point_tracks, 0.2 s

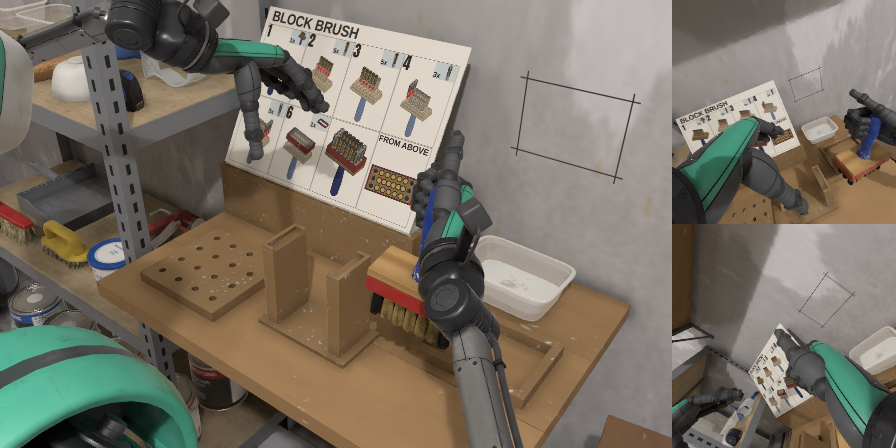R 76 -61 806, -65 -51 56, 76 -38 53, 0, tips 66 95 80, 22 47 70, 5 45 70, -11 42 70, -28 43 70. L -58 -121 829, 40 82 41, -62 57 -54, 96, tips 15 12 123, 21 -104 125, 4 -106 126, -12 -107 122, -28 -105 102. Base. Camera 692, -1 -85 -53
0: (475.6, 223.9, 0.739)
1: (392.7, 175.1, 0.801)
2: (404.6, 169.4, 0.812)
3: (0.066, 0.095, 0.080)
4: (0.022, 0.047, 0.070)
5: (0.005, 0.045, 0.070)
6: (-0.011, 0.042, 0.070)
7: (-0.028, 0.043, 0.070)
10: (243.9, 32.9, 0.780)
11: (255.7, 148.5, 0.798)
12: (318.1, 102.2, 0.861)
13: (0.015, 0.012, 0.123)
14: (0.021, -0.104, 0.125)
15: (0.004, -0.106, 0.126)
16: (-0.012, -0.107, 0.122)
17: (-0.028, -0.105, 0.102)
base: (0.000, 0.000, 0.000)

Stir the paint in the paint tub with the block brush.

0: (473.5, 214.1, 0.740)
1: (390.4, 174.5, 0.810)
2: (402.2, 168.7, 0.820)
3: (0.063, 0.096, 0.080)
4: (0.022, 0.047, 0.068)
5: (0.005, 0.046, 0.067)
6: (-0.012, 0.042, 0.068)
7: (-0.028, 0.044, 0.069)
10: (243.7, 32.9, 0.780)
11: (255.6, 148.5, 0.798)
12: (318.1, 102.2, 0.860)
13: (0.015, 0.012, 0.122)
14: (0.022, -0.106, 0.124)
16: (-0.013, -0.106, 0.122)
17: (-0.028, -0.104, 0.102)
